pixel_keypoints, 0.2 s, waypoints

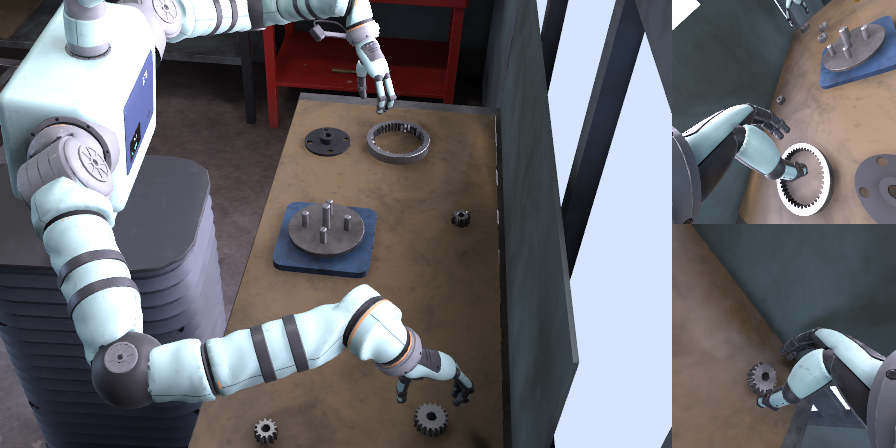R 130 240 1072, -1 74 68, 100 -1 3, 63, tips 13 2 105, 20 77 106, 5 77 105. L 72 -241 1507, 0 74 67, -59 -54 60, 47, tips 13 -9 105, 20 -69 105, 5 -69 105. Camera 1822, 0 -74 -67

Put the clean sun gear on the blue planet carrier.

R602682506564765505625762505t500500500i500500500m500500500 L538233500524303501547327499t500501500i500500499m500500500
